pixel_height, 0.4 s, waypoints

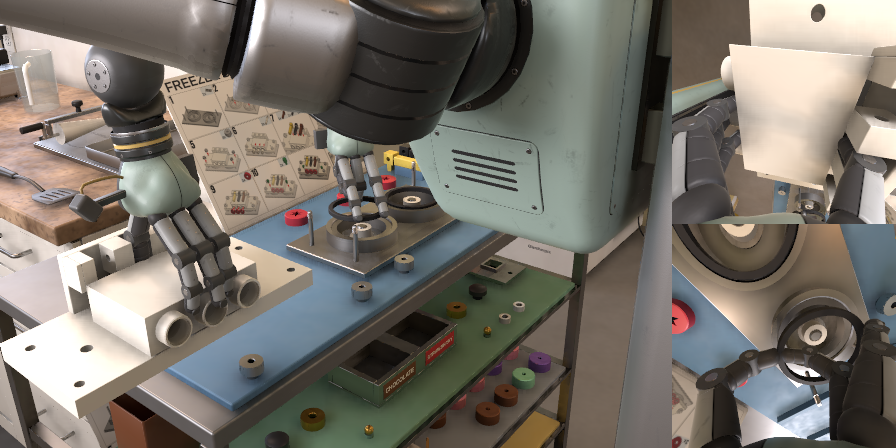R 9 493 1172, 3 99 -10, 32 -11 -94, 0, tips 0 -14 129, 23 91 139, 0 4 131, -23 93 137. L -190 388 711, 12 99 -10, -74 16 65, 116, tips 0 64 146, 23 -53 147, 0 -70 147, -23 -53 147. Base. Camera 566, -2 42 91, 100 4 0

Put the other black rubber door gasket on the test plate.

R351201072500499500499t500513492i500497502m500482485r500494504 L177277184500501501486t500476503i500515500m500516504r500516500 B500500500
